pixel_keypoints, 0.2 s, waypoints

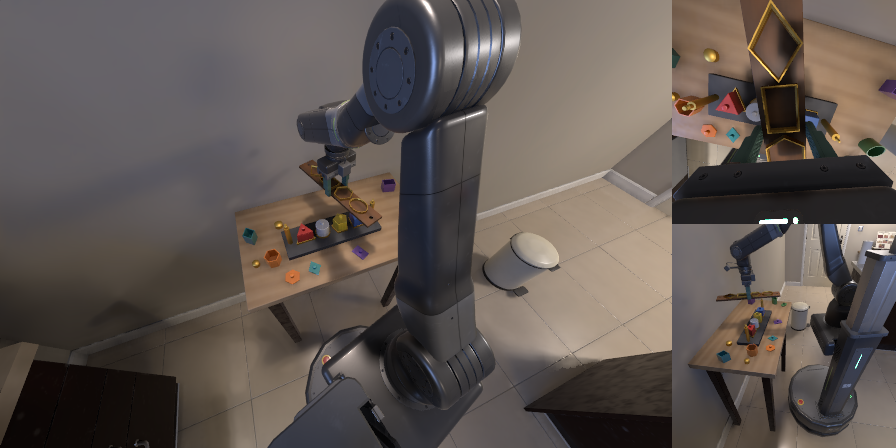R 2 -118 725, -1 62 79, 77 -50 40, 60. Base. Head 54 52. Camera 1519, 0 -61 -79

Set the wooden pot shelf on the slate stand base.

R499398484489450496509441477 B500500500
